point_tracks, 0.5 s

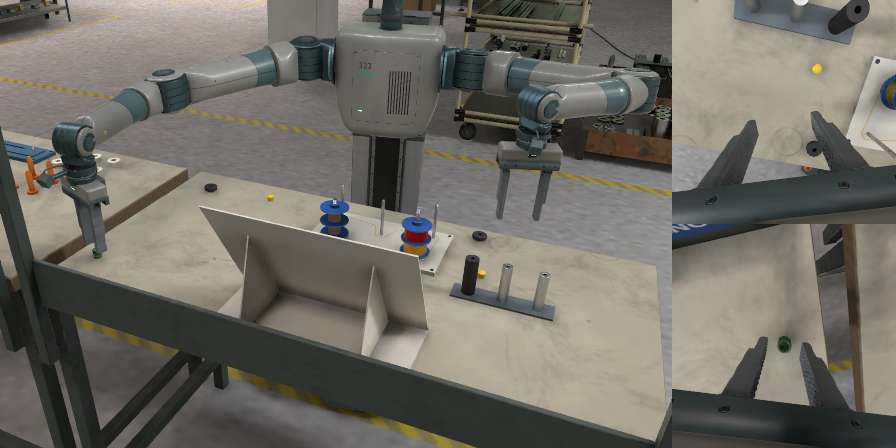R -568 45 1441, -2 87 49, -74 -34 58, 44. L 416 -24 1397, -2 87 48, -100 -4 3, 72. Base. Camera 787, 2 -87 -48
0: (84.9, 196.6, 1.383)
1: (101.0, 247.1, 1.422)
2: (87.2, 237.3, 1.460)
10: (526.1, 164.1, 1.339)
11: (496.7, 211.6, 1.399)
12: (537.3, 213.3, 1.396)
base: (0.000, 0.000, 0.000)

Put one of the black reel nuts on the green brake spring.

0: (86.8, 205.2, 1.394)
1: (99.3, 253.0, 1.441)
2: (92.2, 247.2, 1.463)
10: (526.0, 164.1, 1.339)
11: (496.7, 211.5, 1.399)
12: (537.2, 213.3, 1.396)
